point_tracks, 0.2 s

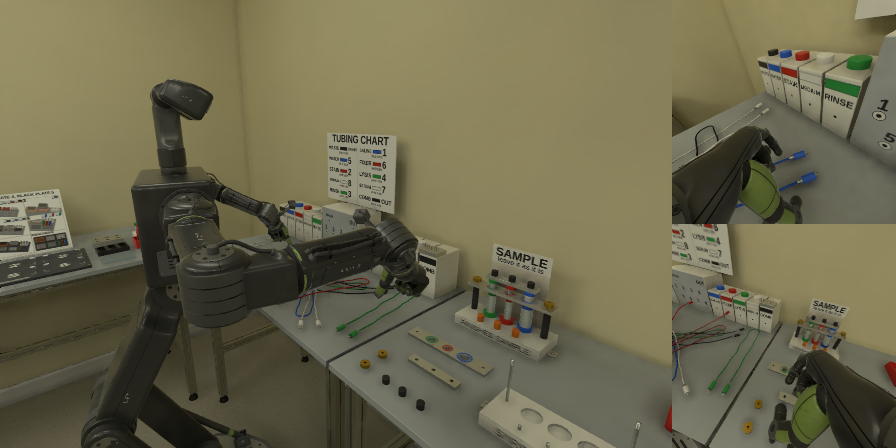R 119 151 808, -27 76 59, 78 -18 59, 17, tips 17 25 106, 17 69 108, 7 44 74, -10 41 66, -21 39 60. L -200 84 1588, 42 82 39, 31 27 -91, 40, tips 16 -8 119, 16 -81 114, 6 -44 75, -10 -40 66, -22 -39 60. Base. Camera 1445, -1 -96 -28
0: (410.2, 252.3, 0.737)
1: (383.3, 294.0, 0.797)
2: (394.9, 289.1, 0.819)
3: (0.017, 0.025, 0.106)
4: (0.017, 0.069, 0.108)
5: (0.007, 0.044, 0.074)
6: (-0.010, 0.041, 0.066)
7: (-0.021, 0.039, 0.060)
10: (275.3, 219.6, 1.542)
11: (290.2, 244.7, 1.561)
12: (287.5, 240.3, 1.615)
13: (0.016, -0.008, 0.119)
14: (0.016, -0.081, 0.114)
15: (0.006, -0.044, 0.075)
16: (-0.010, -0.040, 0.066)
17: (-0.022, -0.039, 0.060)
base: (0.000, 0.000, 0.000)

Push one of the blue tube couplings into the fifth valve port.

0: (410.4, 252.4, 0.737)
1: (383.3, 294.1, 0.797)
2: (395.0, 289.1, 0.819)
3: (0.017, 0.024, 0.107)
4: (0.017, 0.070, 0.107)
6: (-0.010, 0.041, 0.065)
10: (277.0, 224.3, 1.549)
11: (291.5, 248.6, 1.575)
12: (289.4, 245.1, 1.617)
13: (0.016, -0.019, 0.107)
14: (0.017, -0.071, 0.107)
15: (0.006, -0.044, 0.074)
17: (-0.021, -0.039, 0.060)
